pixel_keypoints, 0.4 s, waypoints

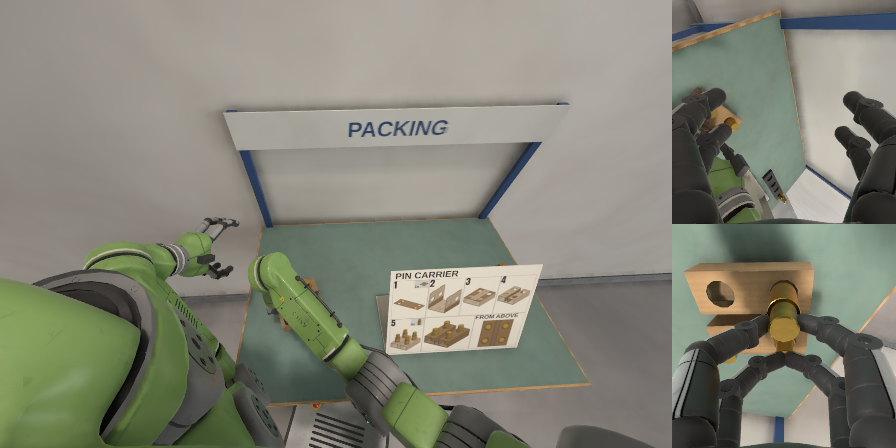R -155 240 731, -5 53 84, -92 31 -25, 18, tips 18 -17 146, 18 17 146, -18 6 142, -18 -5 142. L -284 55 608, 17 -8 98, 17 -98 -11, 103, tips 19 60 147, 18 -59 147, -18 -59 146, -18 59 146. Base. Head 14 50. Camera 835, 0 -64 -77

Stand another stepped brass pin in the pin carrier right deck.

R444601515453615510446619515t501520491i502471485m500484492r500515492 L353545499392493499386566500t500500500i500500500m500500500r500500500 B500500500
